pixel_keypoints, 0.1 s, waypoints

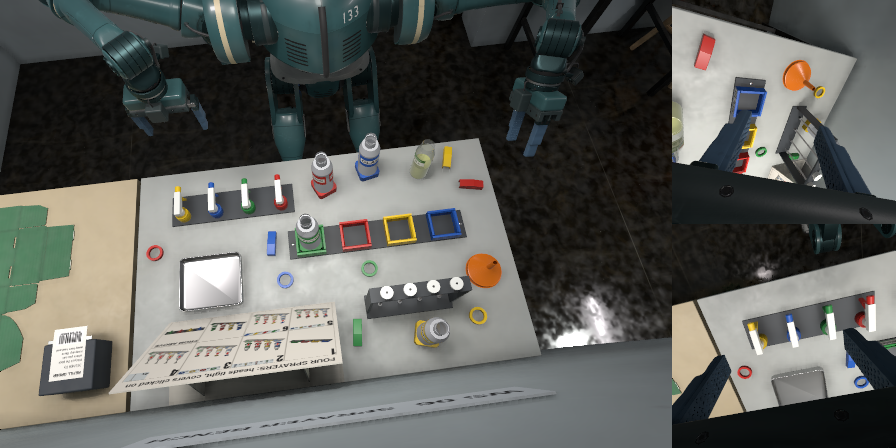R -351 -215 865, 1 34 94, 99 -12 3, 110. L 397 -175 845, -2 77 63, 17 63 -76, 62. Base. Camera 1021, -1 -34 -94

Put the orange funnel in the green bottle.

R316299500 L704301515691397507676371510 B500500500
